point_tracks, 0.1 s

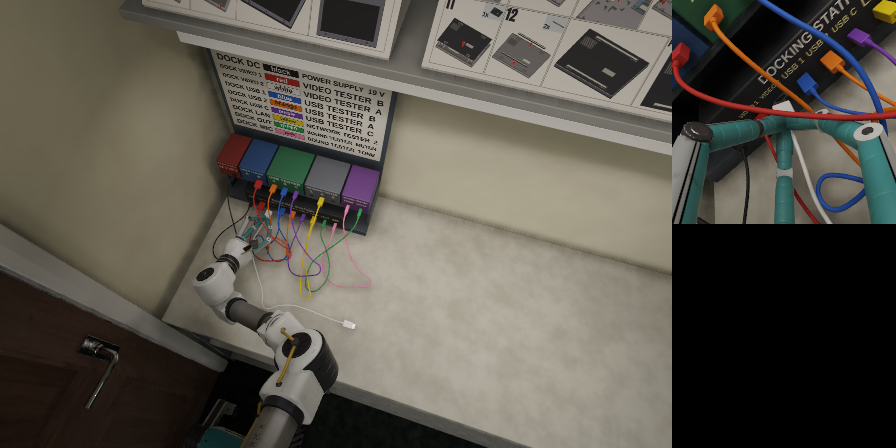R -223 -14 1171, 29 -57 77, 15 82 55, 0, tips 0 -3 201, 5 4 201, -5 4 201. Base. Camera 1097, 1 -47 -88
0: (243.9, 242.3, 1.079)
1: (261.6, 215.8, 1.166)
2: (263.2, 221.2, 1.177)
3: (0.000, -0.003, 0.201)
4: (0.005, 0.004, 0.201)
5: (-0.005, 0.004, 0.201)
base: (0.000, 0.000, 0.000)

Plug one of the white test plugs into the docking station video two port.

0: (247.1, 241.8, 1.090)
1: (264.0, 215.1, 1.176)
2: (266.0, 220.4, 1.187)
3: (0.000, 0.006, 0.197)
4: (-0.005, -0.002, 0.197)
5: (0.006, -0.004, 0.197)
